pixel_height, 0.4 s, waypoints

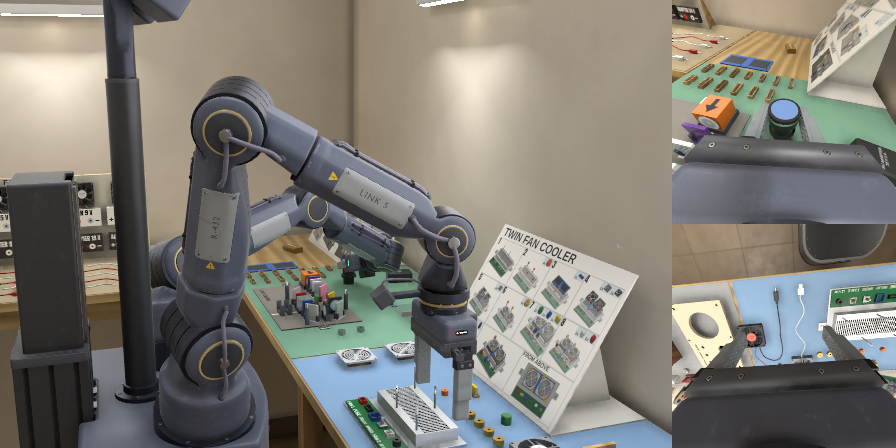R 143 444 949, 0 100 0, -30 0 95, 110. L 34 545 1989, -44 32 84, 89 0 46, 42. Base. Camera 605, 0 21 98, 100 0 0

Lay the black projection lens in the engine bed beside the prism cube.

R440391161500500500500 L344242122498497488490 B500499500
